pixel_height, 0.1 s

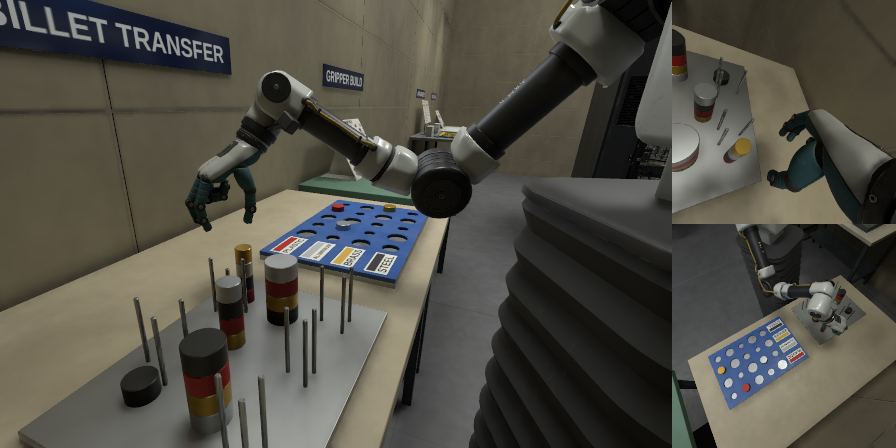R -187 201 566, 0 100 0, -87 0 -49, 56, tips 15 11 124, 24 82 125, 6 82 125, -10 40 66, -21 39 60. Base. Camera 339, 1 34 94, 100 -3 0

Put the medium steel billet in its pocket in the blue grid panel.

R197221149500508500501t500500500i500501500r500500499l500500500 B500500500
